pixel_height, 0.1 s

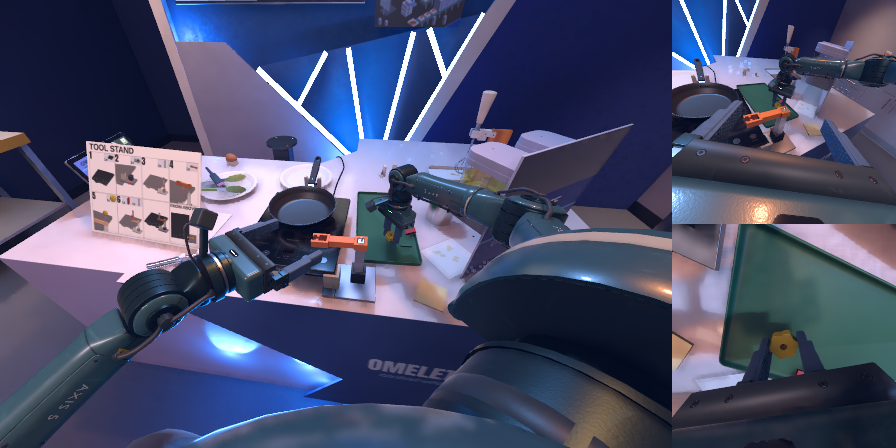R 175 532 575, -1 100 0, -48 0 87, 35. L -78 303 317, 68 19 71, 72 0 -69, 110. Base. Head -34 40. Camera 573, 0 64 77, 100 0 0

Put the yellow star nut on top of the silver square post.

R389230075499489500465 L291240269 B500500500
